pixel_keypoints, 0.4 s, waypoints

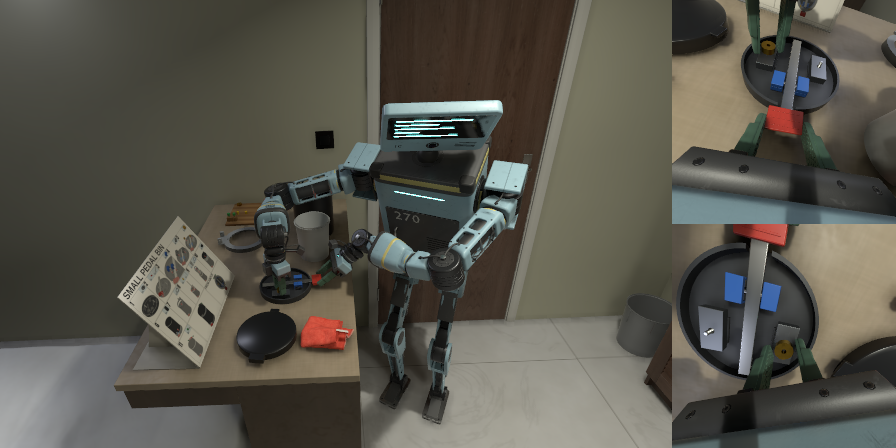R -189 218 1339, 4 87 50, 53 40 -74, 31. L -55 190 1399, -73 63 26, -11 -49 87, 49. Base. Camera 1773, -5 -87 -50

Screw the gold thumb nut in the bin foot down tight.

R440551500437594487451594513 L509548500483571497484585503 B500500500
